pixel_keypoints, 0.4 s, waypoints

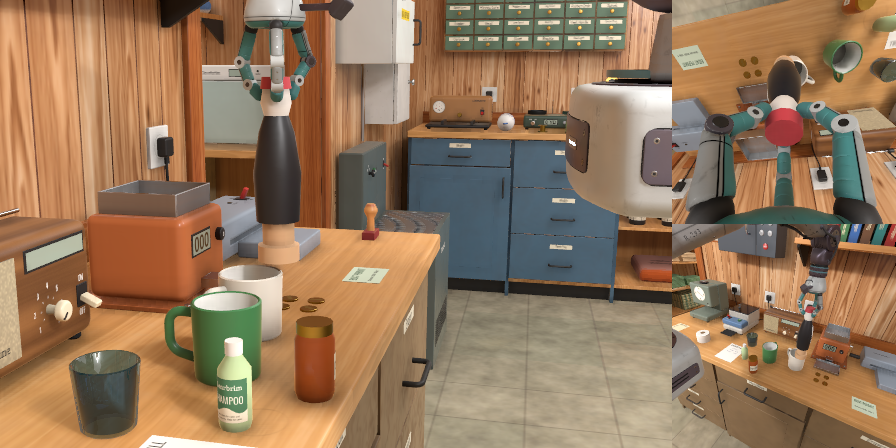R -72 -160 949, 0 98 20, -80 12 -58, 29, tips 0 -21 122, 18 10 122, -18 11 122. Camera 1194, 0 -98 -20

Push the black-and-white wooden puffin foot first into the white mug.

R411147486424299483399300492t500515493i481488489m520489489
